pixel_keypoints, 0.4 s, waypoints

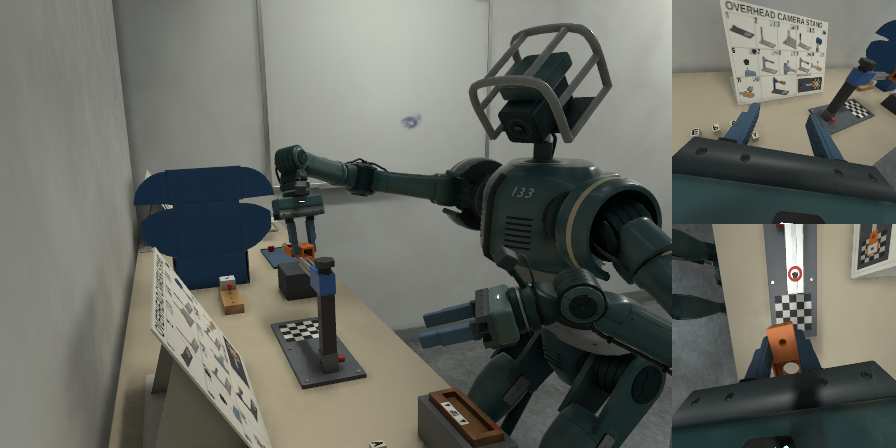R -74 57 1270, 15 99 -3, -89 12 -43, 31. L 140 155 809, -92 28 29, 24 -21 95, 65. Base. Camera 526, -3 -98 -22

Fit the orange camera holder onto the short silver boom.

R458460484471537477454539485 L674627501 B500500500
